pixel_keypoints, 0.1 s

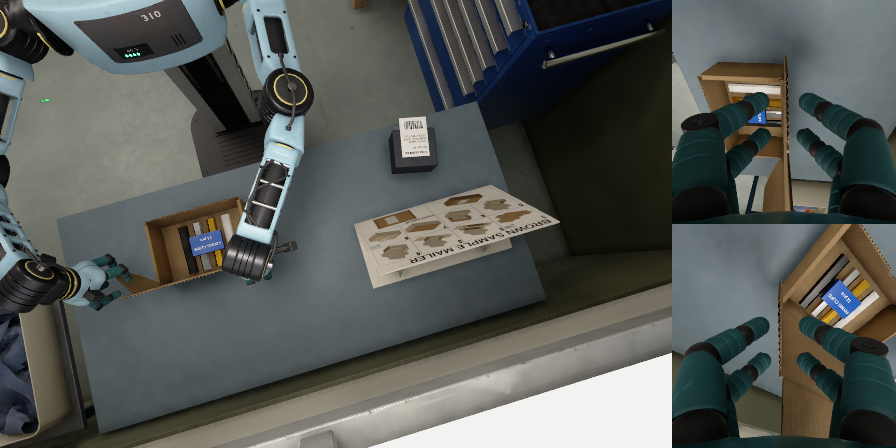R -489 127 848, 9 12 99, 55 -83 5, 24, tips 18 -20 131, 19 20 131, -19 20 131, -19 -20 131. L -182 76 857, -15 9 98, 27 96 -4, 24, tips 18 20 131, 19 -20 131, -19 -20 131, -19 20 131. Base. Camera 1110, 0 -13 -99

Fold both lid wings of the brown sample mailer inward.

R244586523279594520288573519t500503499i500495499m500495499r500505499 L416550523422561520417538520t500497499i500506498m500506498r500494498 B500500500
